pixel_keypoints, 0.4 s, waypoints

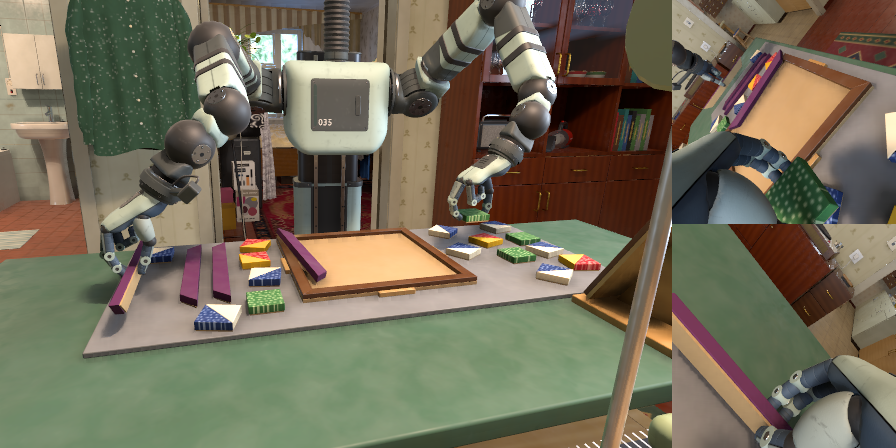R -300 65 638, 0 96 27, -96 7 -26, 9, tips 13 27 104, 20 49 105, 5 49 105, -9 36 47. L 262 -21 848, -1 96 28, 97 -6 25, 45, tips 13 -9 104, 20 -67 105, 5 -67 105, -8 -36 47. Base. Camera 297, 1 -96 -28

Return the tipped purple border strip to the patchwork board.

R284469507302586503288588507t502515495i498493497m500492496r500500500 L638390501644481499620482503t501482497i499510499m500509498r500500500 B500500500
